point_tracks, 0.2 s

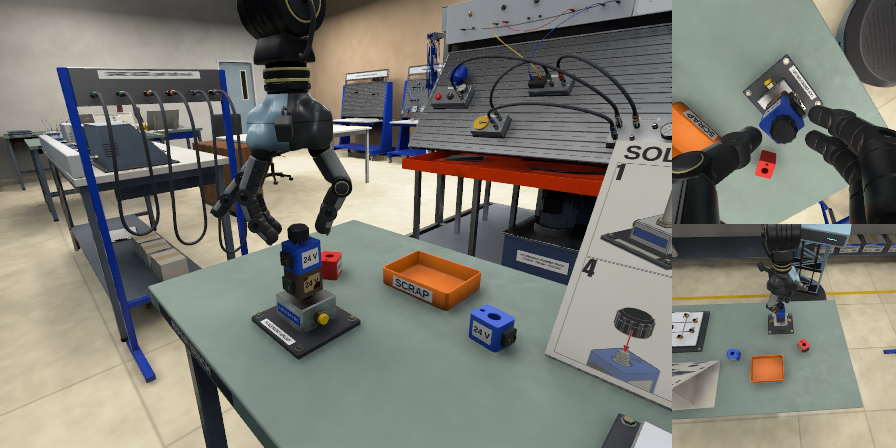R -56 -5 532, 4 94 33, -100 3 2, 48, tips 0 -37 176, 30 35 178, 0 35 178, -30 124 158. Camera 1135, -4 -94 -33
0: (290.4, 135.3, 0.492)
1: (320.1, 218.9, 0.531)
2: (273.5, 220.4, 0.533)
3: (0.000, -0.037, 0.176)
4: (0.030, 0.035, 0.178)
5: (0.000, 0.035, 0.178)
6: (-0.030, 0.124, 0.158)

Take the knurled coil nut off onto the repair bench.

0: (292.9, 135.4, 0.491)
1: (319.8, 222.5, 0.516)
2: (279.5, 217.5, 0.545)
3: (0.000, -0.037, 0.175)
5: (0.000, 0.034, 0.178)
6: (-0.030, 0.125, 0.156)
